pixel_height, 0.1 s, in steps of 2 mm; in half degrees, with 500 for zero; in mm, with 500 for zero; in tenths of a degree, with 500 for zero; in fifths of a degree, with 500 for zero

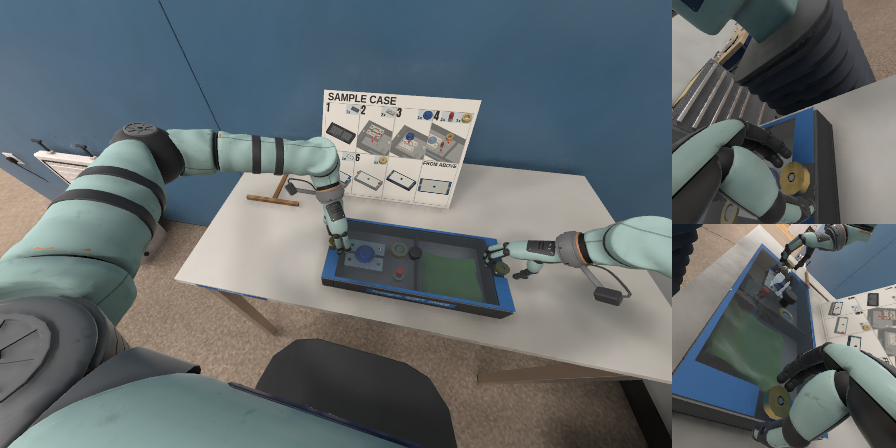R 368 478 220, 0 100 -1, -82 1 57, 45, tips 12 10 104, 17 68 106, 4 68 106. L -12 477 299, -2 100 1, -43 -2 90, 45, tips 13 -11 104, 18 -69 106, 3 -68 106. Base. Head 14 49. Camera 1401, -2 80 59, 100 2 0

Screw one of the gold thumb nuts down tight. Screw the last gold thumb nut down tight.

R501268461500461501499t500500500i500500499m500500500 L334240462500462499501t500500500i500500500m500501500 B500500500
